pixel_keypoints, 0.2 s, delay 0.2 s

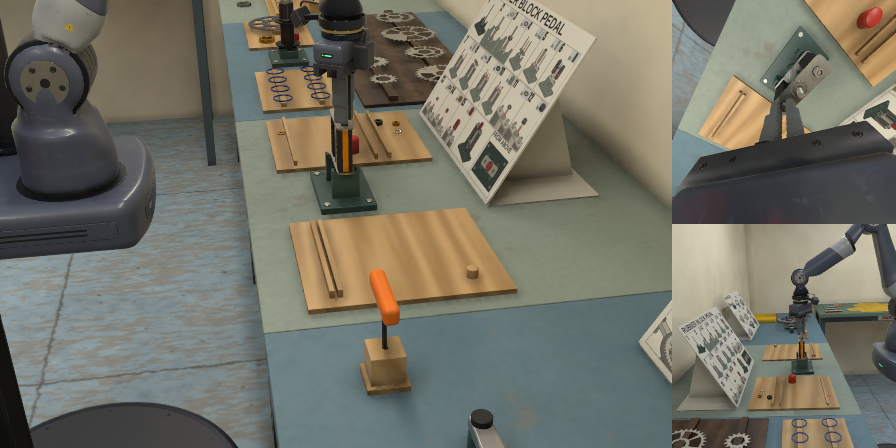R 12 -170 1276, 2 88 47, 41 -44 80, 9. Base. Camera 1456, -2 -88 -47

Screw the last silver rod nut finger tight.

R507219500502338503513331497 B500500500
